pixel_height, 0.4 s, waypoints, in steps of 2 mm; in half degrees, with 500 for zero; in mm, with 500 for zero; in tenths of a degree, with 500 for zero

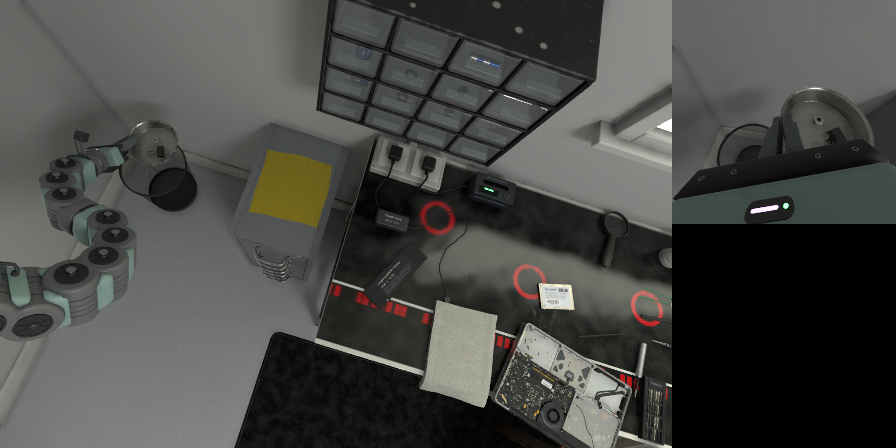R -509 1081 544, 25 61 75, 94 -34 -4, 7. Base. Camera 1719, 11 96 26, 99 -12 0

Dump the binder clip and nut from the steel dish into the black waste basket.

R135146296501499501493 B500500500
